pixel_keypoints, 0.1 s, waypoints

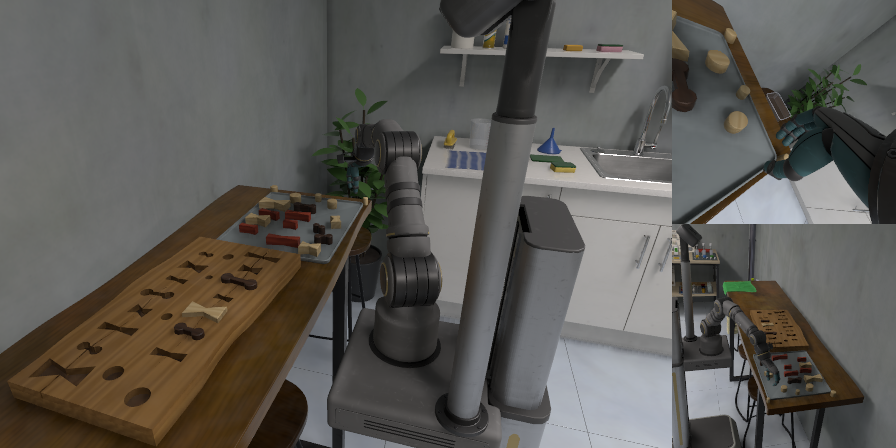R 56 -115 1398, 0 91 42, -19 -42 89, 33, tips 12 16 105, 20 62 105, 5 62 105. Base. Camera 580, 1 -90 -43

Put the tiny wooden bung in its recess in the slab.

R527390527528448527524440526t500499500i500500500m500499500 B500500500
